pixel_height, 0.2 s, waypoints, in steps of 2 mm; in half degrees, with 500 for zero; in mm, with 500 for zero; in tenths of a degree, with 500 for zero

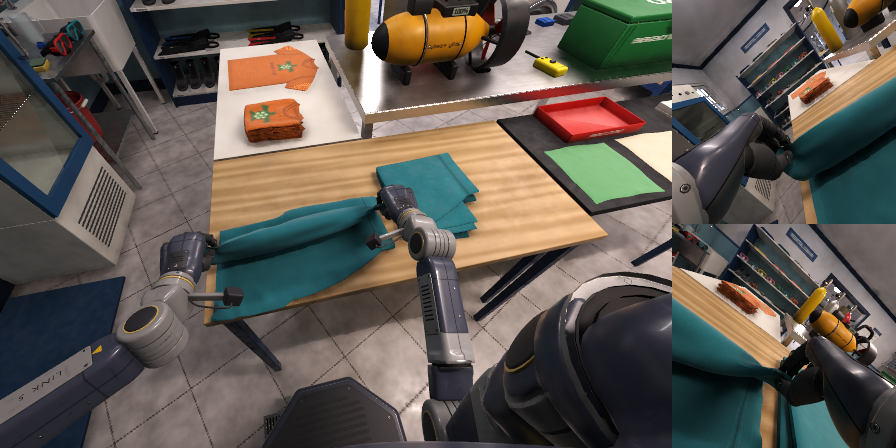R 119 566 480, -11 86 51, -19 -52 83, 2, tips 17 42 122, 20 59 126, 3 58 125, -13 51 122, -27 54 110. L -280 515 310, -10 86 51, 16 52 -84, 0, tips 18 -47 121, 24 -59 126, 4 -54 124, -13 -50 122, -27 -52 109. Base. Camera 1444, -1 80 60, 100 1 0

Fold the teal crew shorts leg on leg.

R382209435501500500498t502524488i500481493m501492496r500500500l500500500 L210257459502500500501t501480489i496518493m501506497r500500500l500500500 B500500500
